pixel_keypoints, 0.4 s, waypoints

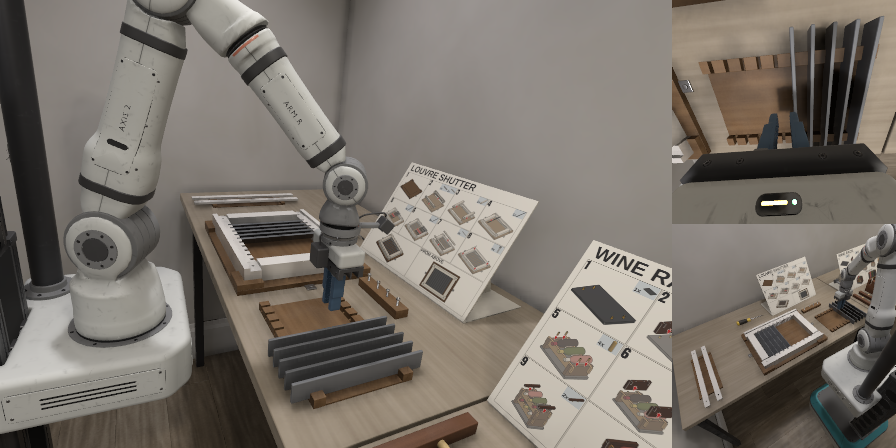R -8 138 714, -11 93 36, 44 37 -82, 16. Base. Camera 445, 9 -94 -32

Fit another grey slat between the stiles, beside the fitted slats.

R503562504492644499501659498 B500500500
